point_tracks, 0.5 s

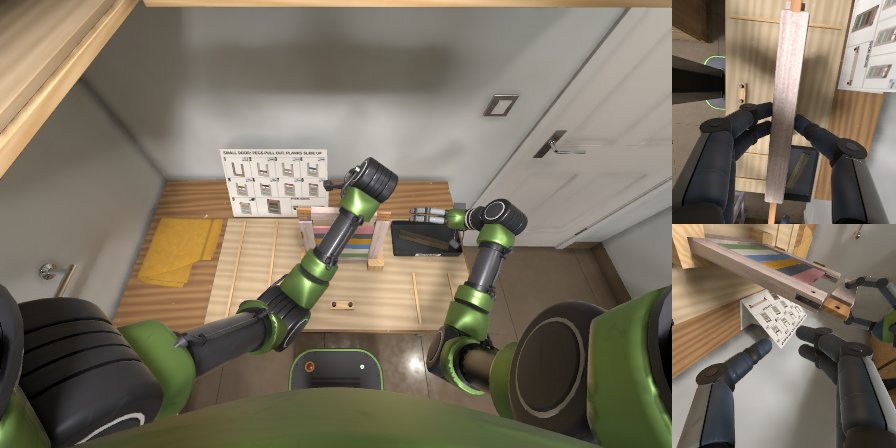R 245 -23 827, -87 -8 49, -48 -12 -87, 27, tips 0 -22 145, 12 21 147, -12 23 146. L 22 -32 780, -25 52 82, -1 -84 54, 16, tips 0 16 144, 12 -17 146, -12 -18 146. Base. Head 0 60. Camera 1042, 0 -49 -87
0: (458.6, 218.2, 0.769)
1: (417.2, 216.6, 0.848)
2: (413.8, 214.4, 0.807)
3: (0.000, -0.022, 0.145)
4: (0.012, 0.021, 0.147)
5: (-0.012, 0.023, 0.146)
10: (355.7, 185.3, 0.682)
11: (342.4, 206.7, 0.789)
12: (342.7, 217.0, 0.770)
13: (0.000, 0.016, 0.144)
14: (0.012, -0.017, 0.146)
15: (-0.012, -0.018, 0.146)
base: (0.000, 0.000, 0.000)
head: (0.000, 1.052)

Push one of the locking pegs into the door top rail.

0: (449.0, 239.7, 0.753)
1: (415.9, 251.6, 0.847)
2: (409.2, 252.0, 0.821)
3: (0.000, -0.019, 0.145)
4: (0.012, 0.018, 0.147)
5: (-0.012, 0.018, 0.146)
10: (353.2, 191.2, 0.702)
11: (342.8, 213.7, 0.807)
12: (343.0, 219.7, 0.795)
13: (0.000, -0.002, 0.136)
14: (0.012, 0.001, 0.138)
15: (-0.012, -0.001, 0.140)
head: (0.001, 1.052)
